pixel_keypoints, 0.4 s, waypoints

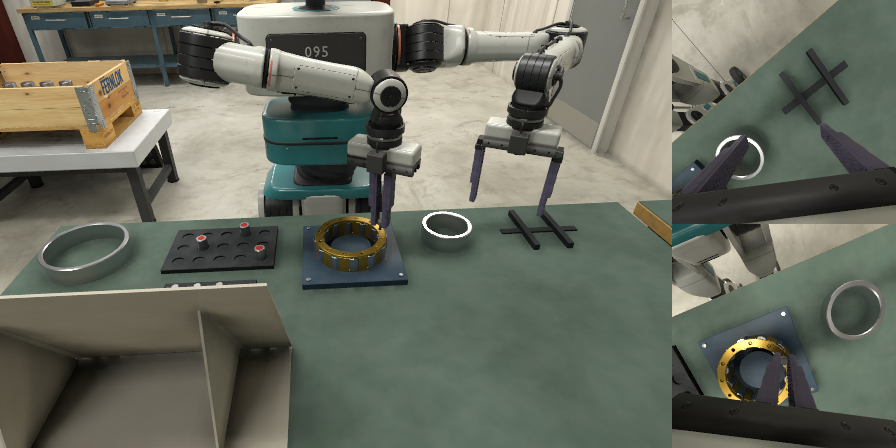R 90 -10 869, 1 84 55, 89 24 -39, 12. L 353 -47 888, 2 84 54, 89 24 -39, 122. Base. Camera 1405, -2 -84 -55

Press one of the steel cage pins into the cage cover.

R546417505539495502547498507 L680384500
